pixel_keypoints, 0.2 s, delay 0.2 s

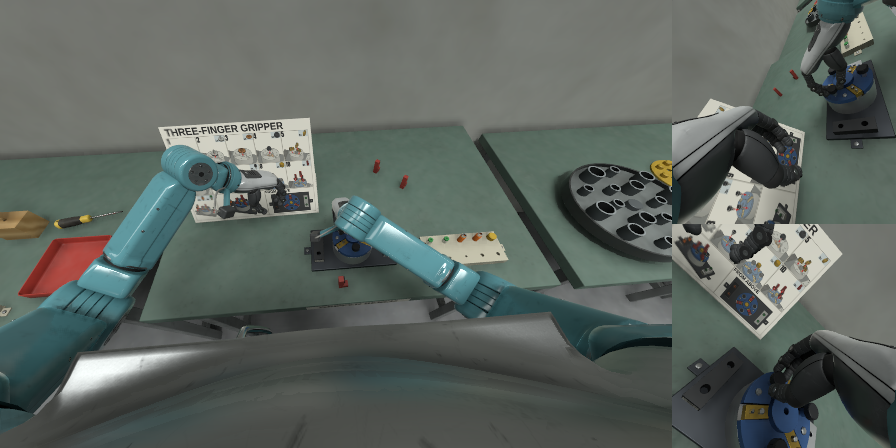R 13 7 641, 0 53 85, -12 -84 53, 15, tips 15 32 124, 24 63 125, 6 61 124. L -173 -50 596, 0 53 85, -71 60 -37, 30, tips 15 -24 124, 24 -70 125, 6 -69 125. Base. Camera 651, 0 -53 -85

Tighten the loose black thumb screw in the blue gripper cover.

R503463501502511497504493505t500498500i500501500m500501500 L421422500t500500500i500500500m500499500 B500500500
